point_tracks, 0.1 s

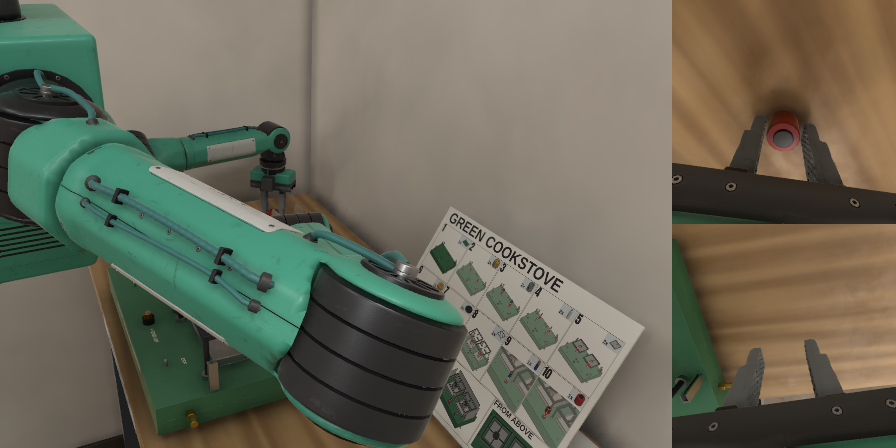R -52 211 856, -3 91 42, 48 38 -79, 40. L -167 -31 1698, -3 91 42, 96 14 -24, 35. Base. Camera 717, 3 -91 -42
0: (296.3, 303.7, 0.805)
1: (287.1, 366.8, 0.880)
2: (306.2, 392.5, 0.833)
10: (272.0, 169.1, 1.647)
11: (282.5, 212.7, 1.691)
12: (263.1, 209.8, 1.705)
base: (0.000, 0.000, 0.000)

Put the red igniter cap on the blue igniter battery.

0: (296.4, 303.8, 0.805)
1: (287.2, 366.9, 0.880)
2: (306.2, 392.5, 0.833)
10: (272.1, 169.1, 1.647)
11: (276.3, 211.8, 1.696)
12: (269.3, 210.7, 1.700)
